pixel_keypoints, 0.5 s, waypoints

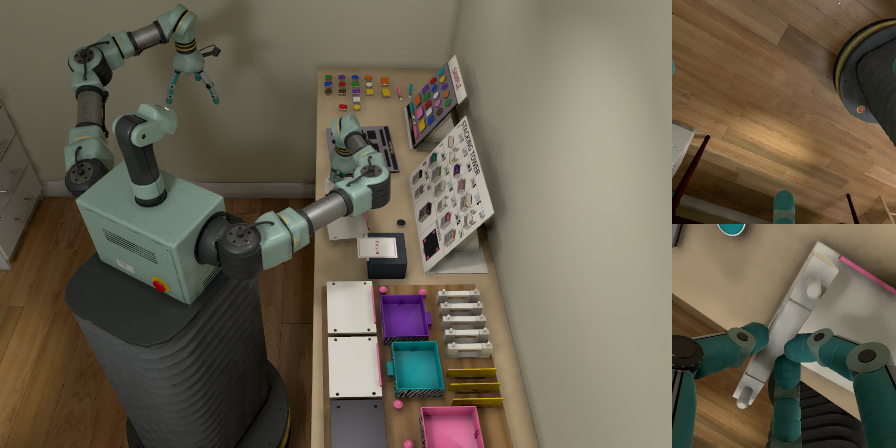R 23 -136 1854, -3 55 83, 11 83 -55, 7, tips 0 -19 146, 6 5 143, -5 6 143. L -439 -409 1828, -2 68 74, 88 36 -31, 142, tips 0 82 147, 71 -41 147, -71 -41 147. Base. Camera 1391, 2 -67 -74

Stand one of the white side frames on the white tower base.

R508406508505433510507449506t500535476i484479484m518475479 L352252500380314500338291500 B500500500
